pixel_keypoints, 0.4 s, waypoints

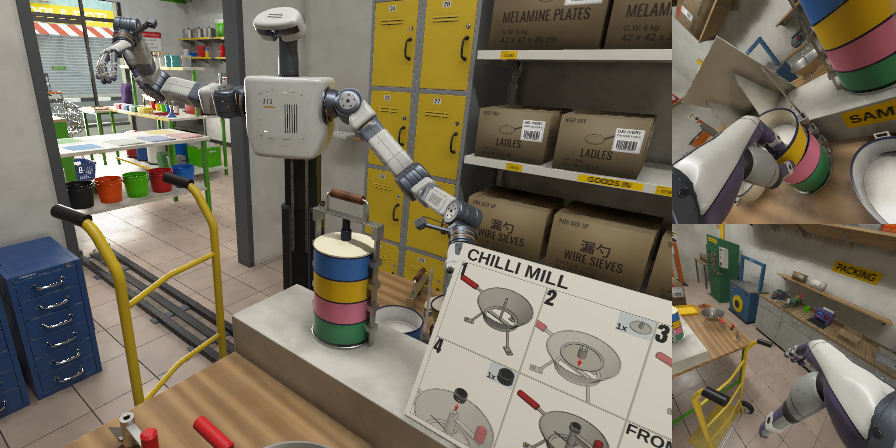R -615 -419 1257, 29 96 5, -26 13 -96, 96, tips 15 -12 123, 21 106 124, 4 106 125, -13 107 122, -28 104 102. L 263 178 971, -8 99 6, 19 -4 98, 0, tips 16 -37 124, 20 -51 125, 4 -48 124, -13 -49 121, -27 -56 109. Base. Camera 638, 2 -94 -34

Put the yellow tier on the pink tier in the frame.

R279227501i500500500m500500500r500500500 L623495476618575476618577475t500481492i499512495m500503498r501502499l500501500
